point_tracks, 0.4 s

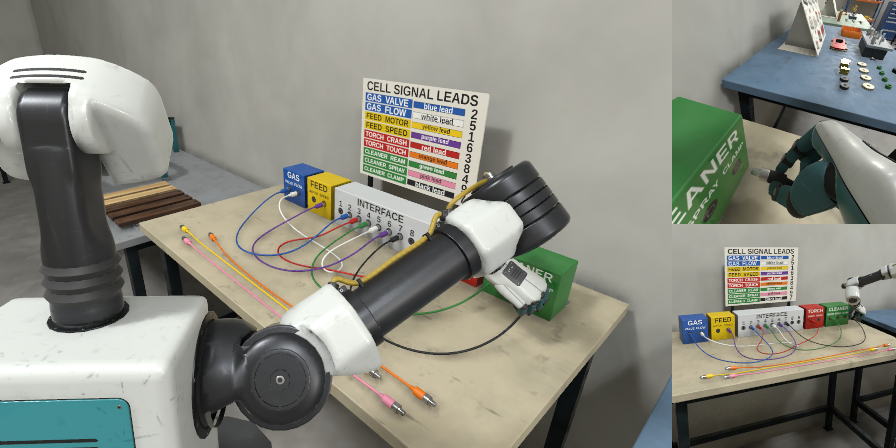R 400 166 907, 36 65 67, 67 31 -67, 3, tips 16 34 124, 17 58 125, 6 45 63, -10 43 56, -22 41 51. Base. Camera 587, 1 -91 -42
0: (523.8, 270.1, 0.826)
1: (522.8, 301.0, 0.914)
2: (533.4, 305.8, 0.899)
3: (0.016, 0.034, 0.124)
4: (0.017, 0.058, 0.125)
5: (0.006, 0.045, 0.063)
6: (-0.010, 0.043, 0.056)
7: (-0.022, 0.041, 0.051)
base: (0.000, 0.000, 0.000)

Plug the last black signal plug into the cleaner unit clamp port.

0: (526.0, 270.4, 0.833)
1: (525.1, 301.6, 0.920)
2: (534.5, 305.7, 0.907)
3: (0.017, 0.047, 0.120)
4: (0.018, 0.046, 0.121)
5: (0.006, 0.045, 0.062)
7: (-0.021, 0.041, 0.051)
base: (0.000, 0.000, -0.001)
